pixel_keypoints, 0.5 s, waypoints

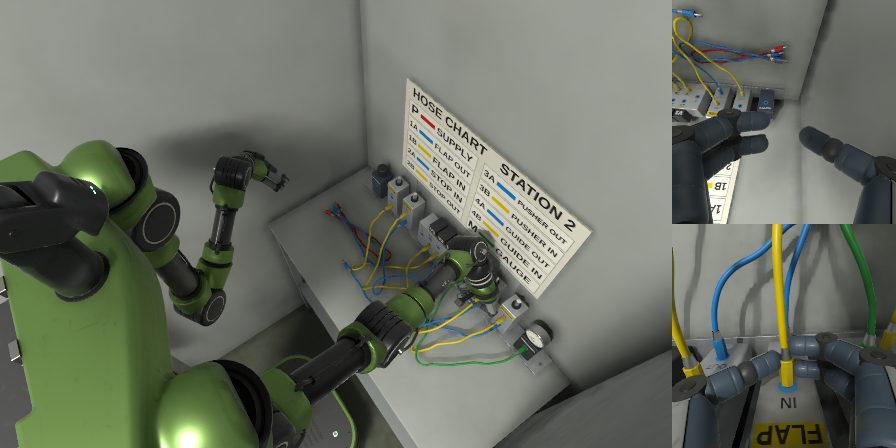R 400 227 1222, 12 51 85, -57 -66 48, 5, tips 0 -10 127, 12 11 130, -12 13 131. L -165 -143 1261, 56 14 82, -54 -69 48, 24, tips 0 21 130, 12 -20 131, -12 -20 131. Base. Camera 1277, -10 -52 -85

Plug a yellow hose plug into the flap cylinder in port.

R647589500642617501638610498t500515490i500487493m500485492 L415412501439419502448435499t500501500i500499500m500501500 B500500500
